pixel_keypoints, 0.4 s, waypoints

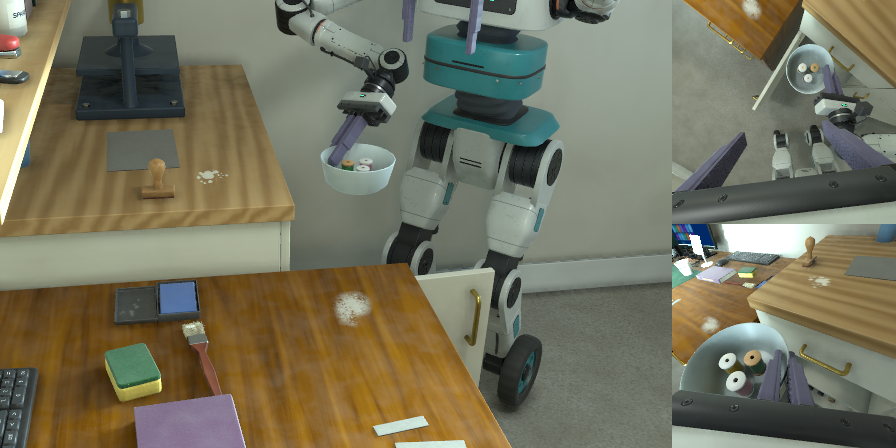R -8 -141 1803, -53 81 -27, -63 -15 76, 9. L 204 -363 1687, -4 89 45, -84 -28 47, 128. Camera 1556, 4 -89 -45

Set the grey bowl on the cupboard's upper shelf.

R521397524497463526490461522 L602211527
